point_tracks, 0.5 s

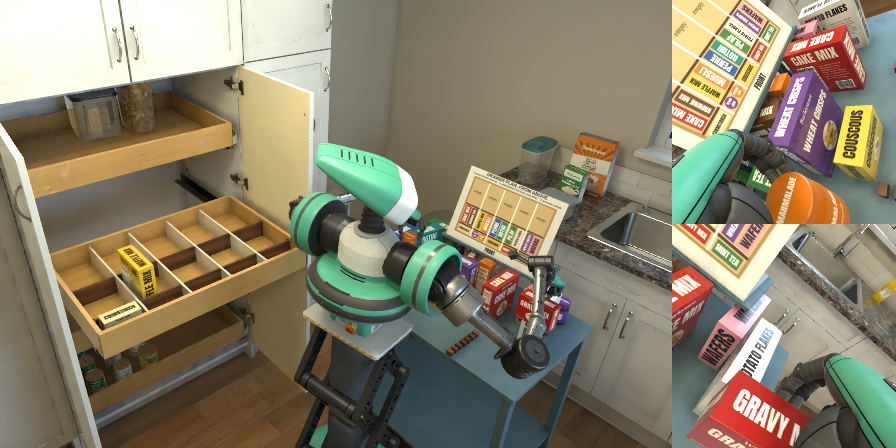R 670 247 1792, -3 87 50, 74 -32 59, 45, tips 15 17 124, 24 77 125, 6 77 125, -10 43 56, -22 41 51. L 289 42 2144, -3 86 52, -100 -5 3, 48, tips 15 -17 124, 24 -79 125, 7 -79 125, -10 -43 56, -22 -42 51. Base. Camera 2153, 4 -86 -50
0: (547.9, 268.4, 1.732)
1: (534.6, 302.6, 1.773)
2: (544.9, 294.8, 1.811)
3: (0.015, 0.017, 0.124)
4: (0.024, 0.077, 0.125)
5: (0.006, 0.077, 0.125)
6: (-0.010, 0.043, 0.056)
7: (-0.022, 0.041, 0.051)
10: (411.9, 207.1, 2.082)
11: (400.1, 233.3, 2.144)
12: (417.4, 234.2, 2.143)
13: (0.015, -0.017, 0.124)
14: (0.024, -0.079, 0.125)
15: (0.007, -0.079, 0.125)
16: (-0.010, -0.043, 0.056)
17: (-0.022, -0.042, 0.051)
base: (0.000, 0.000, 0.000)

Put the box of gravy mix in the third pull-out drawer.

0: (519.8, 246.4, 1.763)
1: (510.7, 280.6, 1.804)
2: (514.9, 273.2, 1.841)
3: (0.019, 0.060, 0.109)
4: (0.021, 0.054, 0.120)
5: (0.005, 0.055, 0.118)
6: (-0.011, 0.042, 0.056)
7: (-0.021, 0.041, 0.051)
10: (400.5, 198.8, 2.049)
11: (391.1, 227.2, 2.102)
12: (403.7, 225.3, 2.118)
13: (0.019, -0.058, 0.109)
14: (0.022, -0.056, 0.120)
15: (0.006, -0.056, 0.118)
16: (-0.011, -0.043, 0.056)
base: (0.000, 0.000, -0.001)
